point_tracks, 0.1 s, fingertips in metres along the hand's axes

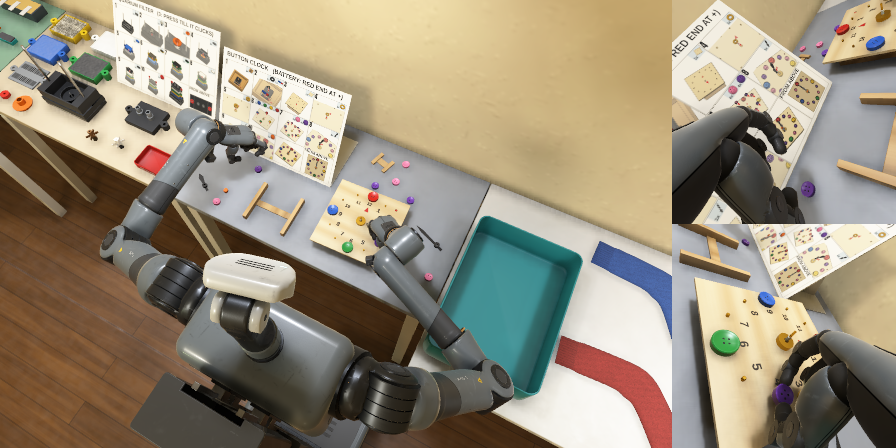R 122 52 1345, 4 45 89, -31 -84 44, 8, tips 17 28 107, 25 62 108, 6 45 64, -13 42 56. L -259 -198 1422, 4 45 89, -90 41 -16, 23, tips 18 -19 108, 26 -74 109, 6 -44 75, -13 -40 66. Base. Camera 1283, -4 -45 -89
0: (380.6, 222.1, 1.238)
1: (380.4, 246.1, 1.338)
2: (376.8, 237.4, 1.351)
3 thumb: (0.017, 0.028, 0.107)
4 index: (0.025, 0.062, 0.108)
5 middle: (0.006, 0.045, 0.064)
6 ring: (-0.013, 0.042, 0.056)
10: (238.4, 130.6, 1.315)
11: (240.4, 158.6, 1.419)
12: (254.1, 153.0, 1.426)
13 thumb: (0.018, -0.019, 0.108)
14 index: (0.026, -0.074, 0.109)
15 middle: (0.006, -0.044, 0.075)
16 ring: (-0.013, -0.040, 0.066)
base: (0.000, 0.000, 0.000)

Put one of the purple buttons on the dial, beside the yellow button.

0: (381.6, 223.7, 1.245)
1: (380.7, 246.2, 1.347)
2: (378.2, 240.0, 1.356)
3 thumb: (0.018, 0.031, 0.106)
4 index: (0.024, 0.057, 0.106)
10: (238.5, 130.7, 1.315)
11: (240.5, 158.6, 1.419)
12: (254.1, 153.0, 1.426)
